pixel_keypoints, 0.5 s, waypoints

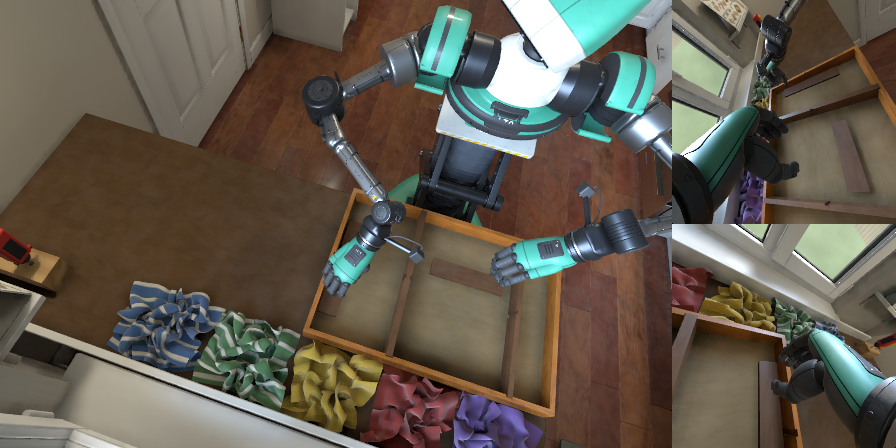R 27 147 971, -12 53 84, -69 56 -45, 30, tips 15 24 124, 21 69 125, 4 70 126, -12 70 122, -27 72 109. L 377 92 872, -7 47 88, 100 0 8, 49, tips 15 -15 124, 21 -79 125, 4 -79 125, -12 -80 122, -28 -82 109. Base. Camera 1764, 7 -47 -88

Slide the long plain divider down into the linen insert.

R518557504514584500502601502t502501500i500502500m500500500r500499500l500500500 L705526499693562499660563499t500500500i500500500m500499500r500500500l500499500 B500500500
